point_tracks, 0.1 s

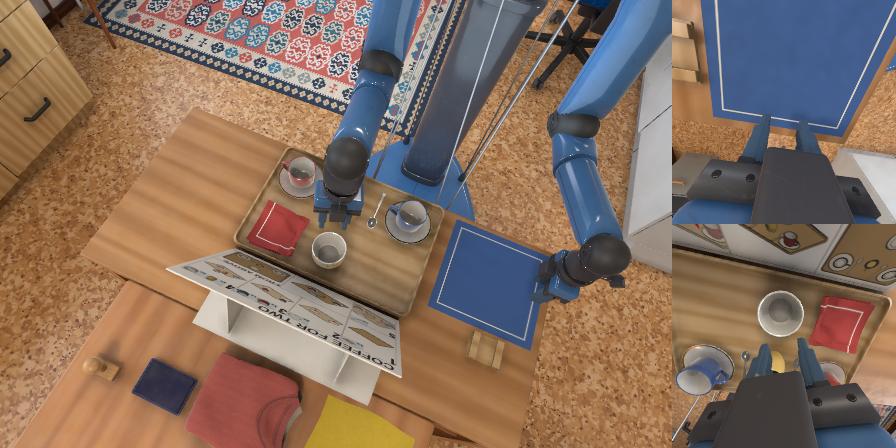R -6 -6 890, -11 47 87, -99 -8 -9, 38. L 464 148 925, -7 42 91, 40 -82 41, 38. Base. Camera 926, 7 -42 -91
0: (338.8, 190.8, 0.785)
1: (345.4, 221.4, 0.892)
2: (319.0, 219.3, 0.887)
10: (569.4, 271.9, 0.817)
11: (540.6, 276.9, 0.937)
12: (535.6, 299.4, 0.913)
base: (0.000, 0.000, 0.000)

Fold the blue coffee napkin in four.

0: (355.3, 194.0, 0.784)
1: (359.6, 223.6, 0.892)
2: (333.4, 224.8, 0.883)
10: (568.7, 272.3, 0.819)
11: (540.0, 277.3, 0.940)
12: (535.0, 299.8, 0.916)
